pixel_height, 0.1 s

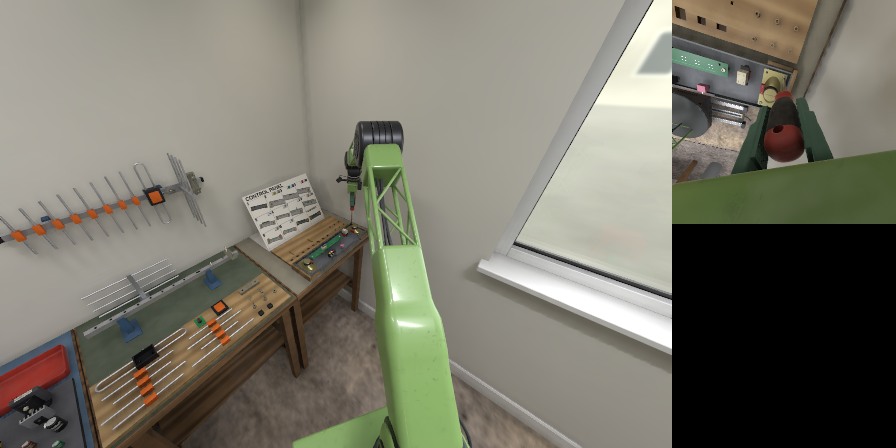R 89 600 1076, 0 100 0, 16 0 99, 32. Base. Camera 760, 0 56 83, 100 0 0

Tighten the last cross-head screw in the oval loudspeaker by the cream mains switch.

R351203159500500500469
